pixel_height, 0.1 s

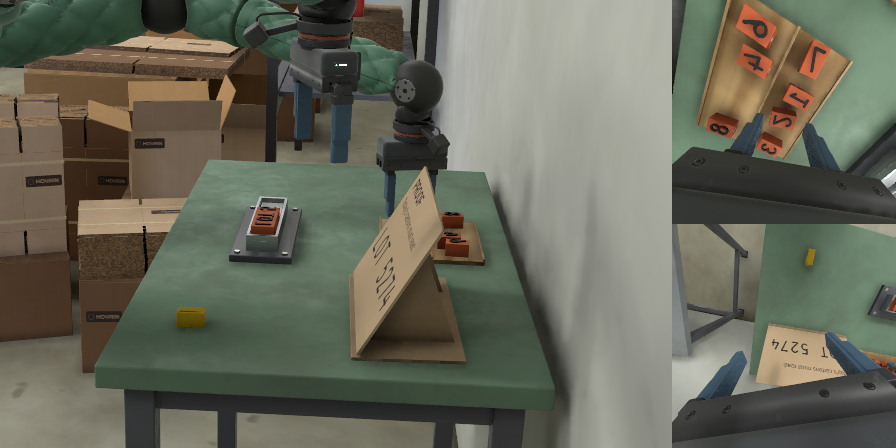R -7 346 1367, 0 100 0, -39 0 92, 110. L 144 570 1806, 0 100 0, -98 0 -22, 55. Camera 625, 1 32 95, 100 -4 0

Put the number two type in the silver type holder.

R319140279500500500500 L408211049
